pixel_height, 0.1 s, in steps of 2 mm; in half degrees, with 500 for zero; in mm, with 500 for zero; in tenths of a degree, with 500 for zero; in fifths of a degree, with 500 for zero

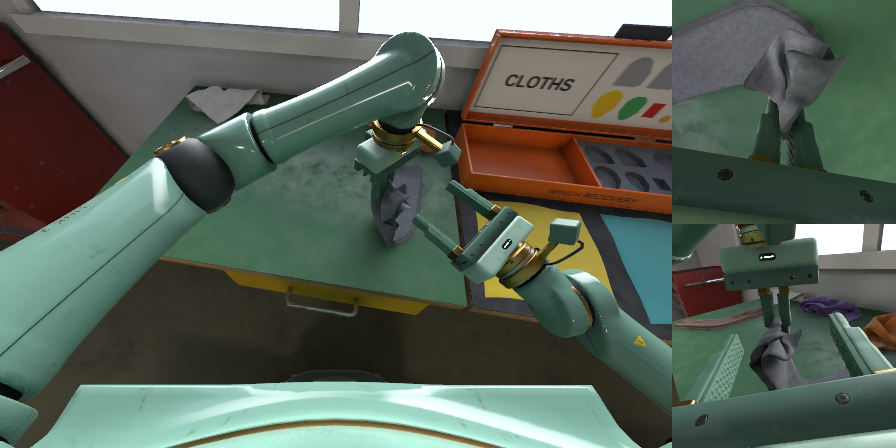R 167 316 240, -68 -6 73, 73 -12 67, 79. L 87 360 310, 0 100 -1, -77 -1 -64, 7. Base. Head 0 57. Camera 1280, 0 84 54, 100 0 0

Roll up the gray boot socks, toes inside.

R437204482 L385184465500494500498 B500500500 E501500
